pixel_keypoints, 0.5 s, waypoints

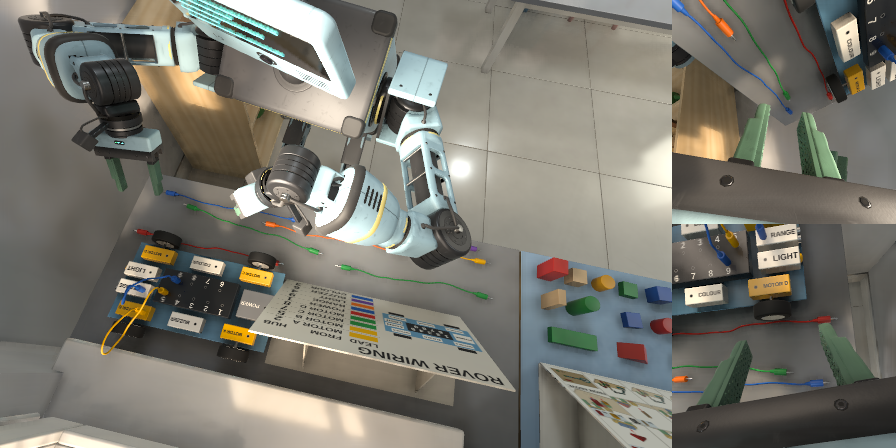R -406 -78 730, -9 80 59, -99 -11 0, 65. L -179 -36 716, -55 19 82, -72 38 -58, 28. Base. Camera 1565, 5 -39 -92

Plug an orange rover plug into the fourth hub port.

R289360500 L471476619428489585440465576 B500500500
